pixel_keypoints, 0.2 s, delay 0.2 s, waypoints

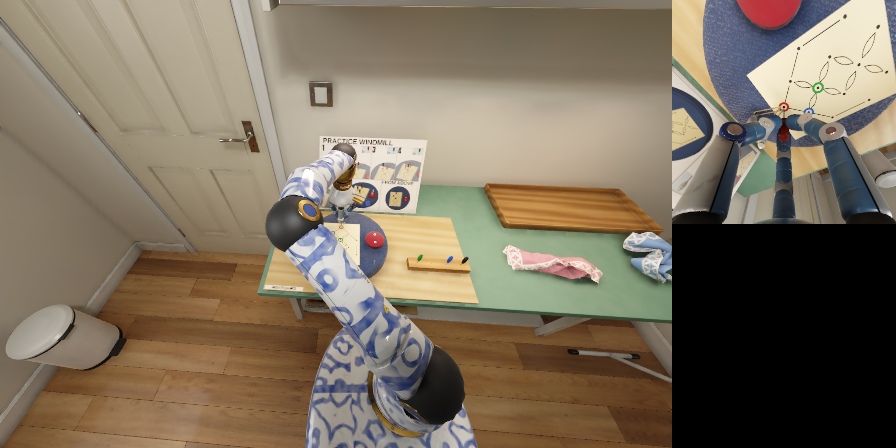R 21 -27 827, 0 64 77, -91 32 -26, 8, tips 0 -11 146, 10 5 147, -11 6 146. Base. Head 0 50. Camera 1540, 0 -64 -77

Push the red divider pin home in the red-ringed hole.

R505453506507488504502490507t500506497i493496497m506495497 B500500500 E499500
